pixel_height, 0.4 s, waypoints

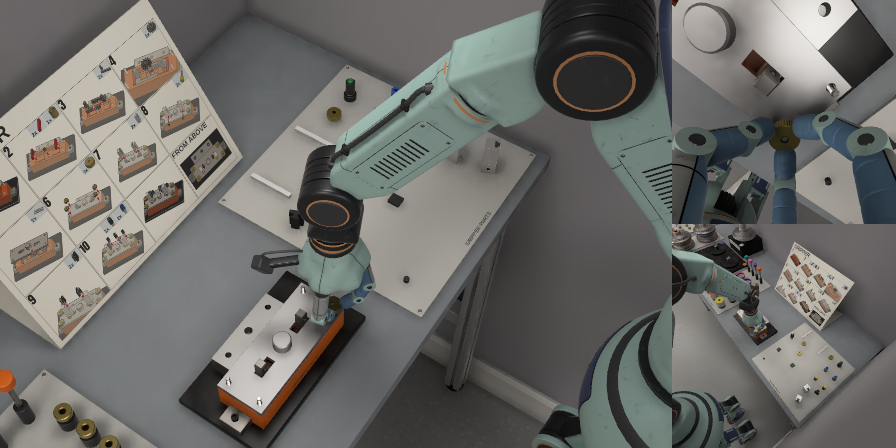R -1 1080 645, 0 100 0, 36 0 93, 17, tips 0 -16 146, 16 7 146, -14 9 146. Base. Camera 1153, 0 81 58, 100 0 0

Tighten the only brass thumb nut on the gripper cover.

R332301073500504500499t501525485i463490475m526475476
